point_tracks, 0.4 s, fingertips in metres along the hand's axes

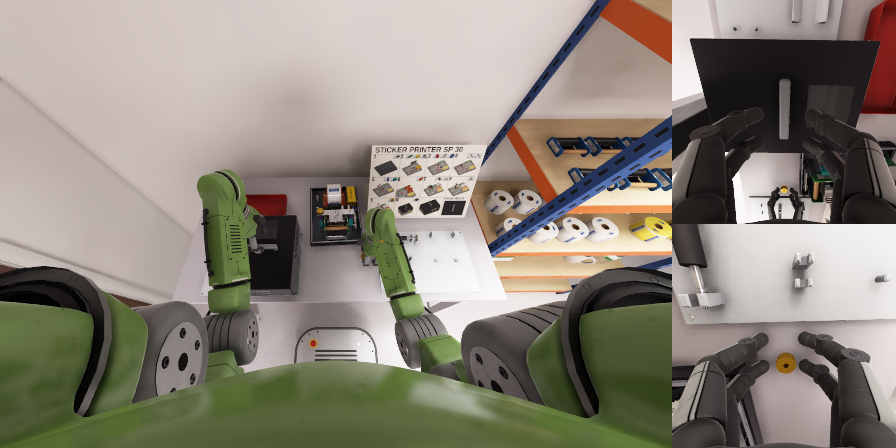R 126 120 864, 0 50 87, 1 87 -50, 32, tips 18 -24 146, 18 24 146, -18 26 147, -18 -26 147. L -253 49 715, 0 50 87, 0 -87 50, 46, tips 18 31 147, 18 -31 146, -18 -31 147, -18 31 146. Base. Head 0 60. Camera 827, 0 -50 -87
0: (372.3, 240.9, 0.760)
1: (367.2, 247.9, 0.877)
2: (368.3, 260.6, 0.851)
3 thumb: (0.018, -0.024, 0.146)
4 index: (0.018, 0.024, 0.146)
5 middle: (-0.018, 0.026, 0.147)
6 ring: (-0.018, -0.026, 0.147)
10: (242.2, 218.9, 0.611)
11: (257.5, 229.2, 0.732)
12: (253.9, 247.7, 0.699)
13 thumb: (0.018, 0.031, 0.147)
14 index: (0.018, -0.031, 0.146)
15 middle: (-0.018, -0.031, 0.147)
16 ring: (-0.018, 0.031, 0.146)
base: (0.000, 0.000, 0.000)
head: (0.002, 1.048)

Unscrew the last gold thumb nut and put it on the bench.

0: (367.9, 231.3, 0.719)
1: (363.3, 240.0, 0.836)
2: (363.9, 253.5, 0.809)
3 thumb: (0.018, -0.025, 0.146)
4 index: (0.018, 0.025, 0.146)
6 ring: (-0.018, -0.025, 0.147)
10: (242.3, 218.9, 0.611)
11: (257.6, 229.1, 0.732)
12: (253.9, 247.8, 0.699)
14 index: (0.018, -0.032, 0.146)
15 middle: (-0.018, -0.032, 0.146)
